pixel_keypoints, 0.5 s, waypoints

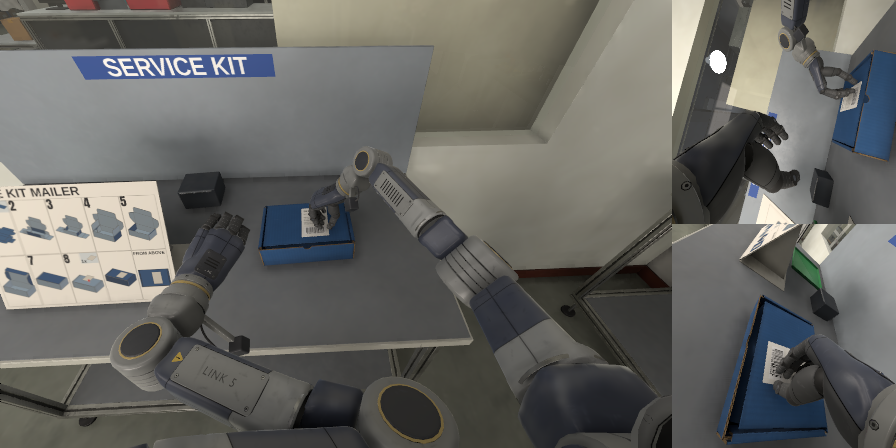R -31 2 752, 1 69 72, -98 -15 16, 9, tips 15 35 124, 21 60 126, 4 59 126, -12 59 121, -28 61 109. L -215 37 532, -33 -18 93, -57 82 -4, 50, tips 15 -14 125, 21 -79 125, 4 -79 125, -13 -80 121, -28 -82 109. Base. Camera 1473, 0 -71 -71

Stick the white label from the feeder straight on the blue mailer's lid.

R486452501492503501485500499t500500500i501499500m500500500r500501500l500501500 L388554501380550500403503501t500500500i500500500m500501500r500500500l500501500 B500500500
